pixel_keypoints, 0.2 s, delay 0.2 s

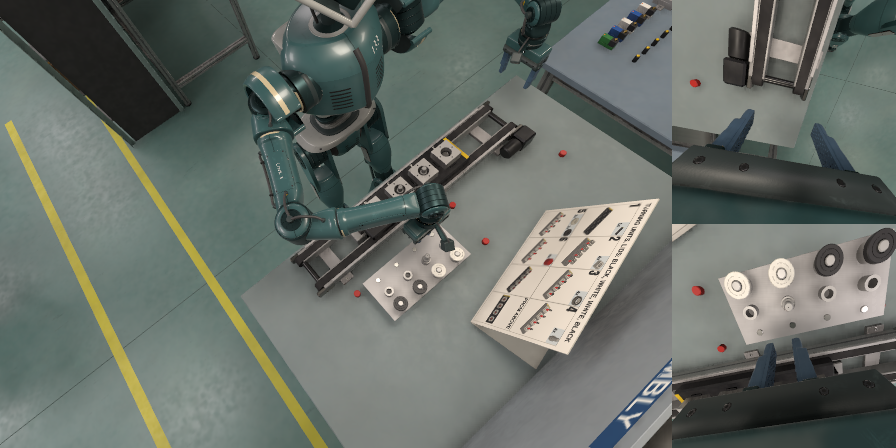R 230 28 946, 13 37 92, -77 62 -14, 24. L 534 -441 1057, 13 38 92, -62 -69 37, 80. Base. Camera 1943, -13 -38 -92

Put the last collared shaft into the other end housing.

R596518504597534503585549503 L692227500 B500500500
